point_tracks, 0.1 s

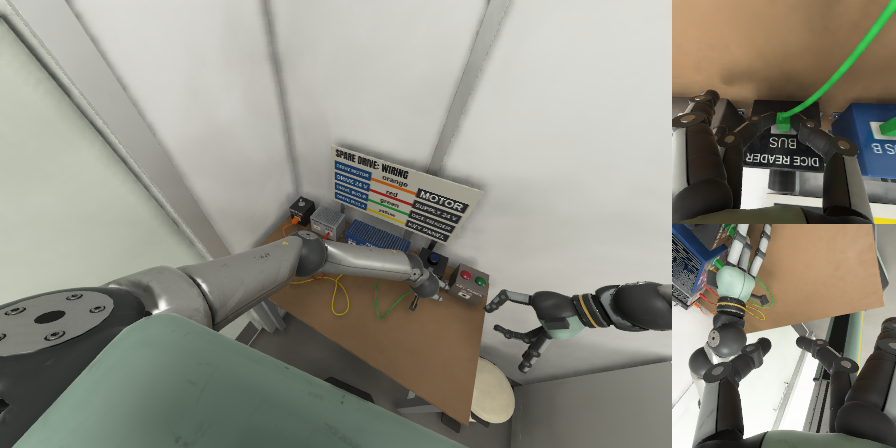R 386 227 538, -56 40 72, 37 90 -21, 28, tips 0 -24 145, 23 102 129, 0 22 147, -23 102 129. L 322 212 826, 35 21 91, -81 -43 40, 12, tips 0 15 144, 23 -78 145, 0 -14 147, -23 -78 145. Base. Camera 815, 0 -65 -76
0: (560.4, 311.9, 0.451)
1: (490.7, 307.7, 0.543)
2: (501.2, 327.7, 0.533)
3: (0.000, -0.024, 0.145)
4: (0.023, 0.102, 0.129)
5: (0.000, 0.022, 0.147)
6: (-0.023, 0.102, 0.129)
10: (422.6, 281.5, 0.717)
11: (418.1, 278.3, 0.833)
12: (426.4, 282.9, 0.820)
13: (0.000, 0.015, 0.144)
14: (0.023, -0.078, 0.145)
15: (0.000, -0.014, 0.147)
16: (-0.023, -0.078, 0.145)
base: (0.000, 0.000, 0.000)

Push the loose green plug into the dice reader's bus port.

0: (560.3, 311.8, 0.451)
1: (490.6, 307.6, 0.543)
2: (501.1, 327.5, 0.533)
3: (0.000, -0.025, 0.144)
4: (0.023, 0.101, 0.130)
5: (0.000, 0.021, 0.147)
6: (-0.023, 0.102, 0.130)
10: (422.7, 281.1, 0.716)
11: (418.2, 277.9, 0.832)
12: (426.4, 282.5, 0.819)
13: (0.000, 0.016, 0.144)
15: (0.000, -0.014, 0.146)
